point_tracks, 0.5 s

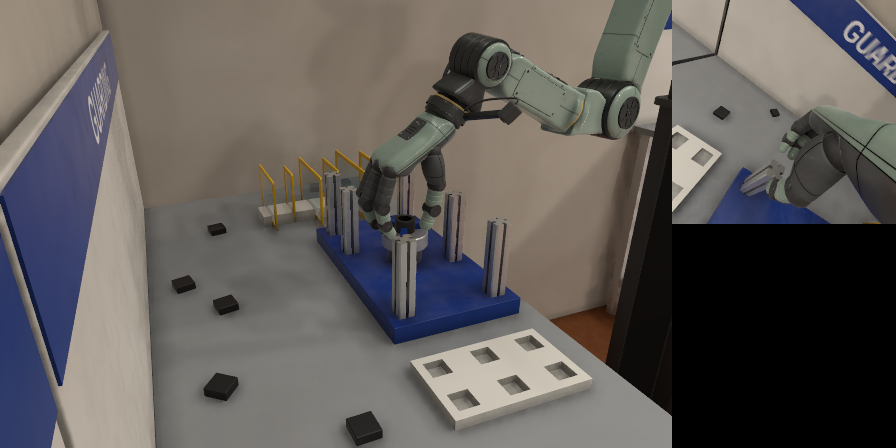R 109 -2 816, 4 91 41, -94 16 -29, 45, tips 20 24 149, 28 88 150, 5 88 150, -16 89 146. Base. Camera 532, -4 -91 -41
0: (407.3, 146.1, 0.767)
1: (424.7, 218.4, 0.825)
2: (386.4, 225.4, 0.806)
3: (0.020, 0.024, 0.149)
4: (0.028, 0.088, 0.150)
5: (0.005, 0.088, 0.150)
6: (-0.016, 0.089, 0.146)
base: (0.000, 0.000, 0.000)

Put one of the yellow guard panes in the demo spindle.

0: (401.6, 133.4, 0.775)
1: (415.8, 206.4, 0.832)
2: (384.7, 211.8, 0.817)
3: (0.020, 0.031, 0.149)
4: (0.028, 0.083, 0.150)
5: (0.005, 0.082, 0.150)
6: (-0.016, 0.083, 0.146)
